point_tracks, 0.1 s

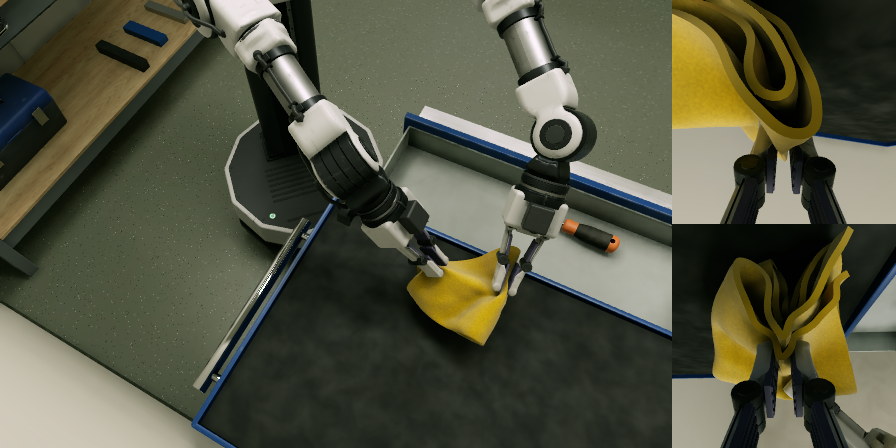R 146 58 774, 61 61 50, 45 -79 42, 9. L 246 83 754, -25 92 30, 95 30 -12, 8. Camera 1766, -5 -48 -88
0: (387.6, 212.4, 0.714)
1: (429.5, 270.3, 0.768)
2: (436.6, 254.4, 0.780)
10: (535.4, 203.4, 0.717)
11: (514.3, 283.5, 0.752)
12: (495.5, 277.5, 0.755)

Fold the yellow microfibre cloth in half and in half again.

0: (388.9, 206.3, 0.694)
1: (432.3, 264.3, 0.750)
2: (438.4, 250.6, 0.760)
10: (541.8, 193.4, 0.691)
11: (518.8, 276.5, 0.726)
12: (501.1, 270.9, 0.729)
